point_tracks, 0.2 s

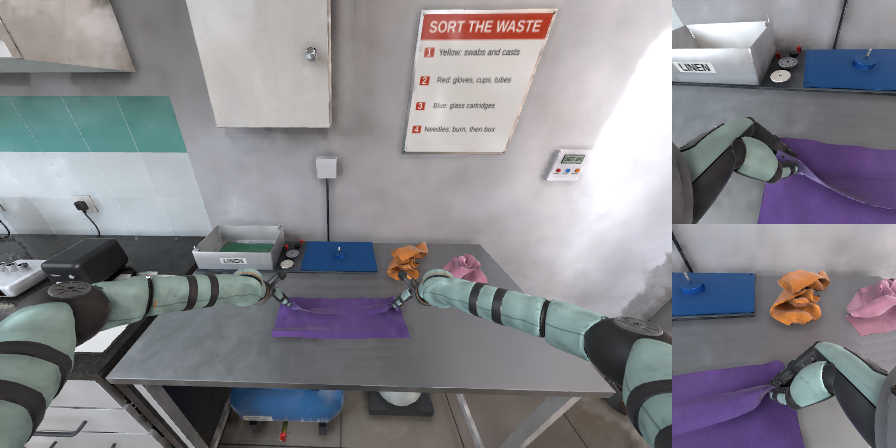R 190 253 711, -60 66 45, 53 -11 84, 1, tips 12 31 105, 18 43 106, 3 46 105. L -154 252 714, 61 67 43, 48 12 -87, 0, tips 13 -33 105, 18 -46 107, 3 -45 105. Base. Head 1 27. Camera 599, 0 -87 -50
0: (424.4, 282.3, 0.657)
1: (393.9, 304.0, 0.703)
2: (395.9, 301.4, 0.720)
3: (0.012, 0.031, 0.105)
4: (0.018, 0.043, 0.106)
5: (0.003, 0.046, 0.105)
10: (258.4, 280.9, 0.663)
11: (287.6, 303.3, 0.705)
12: (285.8, 300.6, 0.723)
13: (0.013, -0.033, 0.105)
14: (0.018, -0.046, 0.107)
15: (0.003, -0.045, 0.105)
base: (0.000, 0.000, 0.000)
head: (0.025, 0.473)

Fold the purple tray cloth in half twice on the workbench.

0: (425.6, 282.1, 0.656)
1: (394.8, 304.4, 0.698)
2: (397.3, 300.9, 0.721)
3: (0.013, 0.031, 0.105)
4: (0.017, 0.052, 0.105)
5: (0.003, 0.048, 0.105)
10: (257.2, 280.6, 0.661)
11: (286.9, 303.7, 0.701)
12: (284.5, 300.0, 0.724)
13: (0.013, -0.032, 0.105)
14: (0.018, -0.050, 0.107)
15: (0.004, -0.047, 0.105)
head: (0.027, 0.474)
